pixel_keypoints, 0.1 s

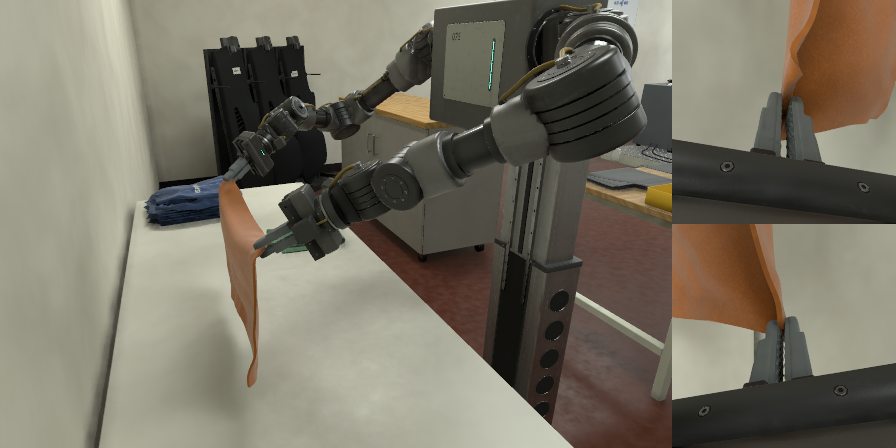R -268 -114 1185, -58 71 -40, -37 -66 -66, 4. L -121 39 792, -84 44 31, 52 82 24, 7. Base. Camera 1446, -2 -93 -36

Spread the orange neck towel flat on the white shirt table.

R435396512407445511404438516 L503502521450560520439537519 B500500500
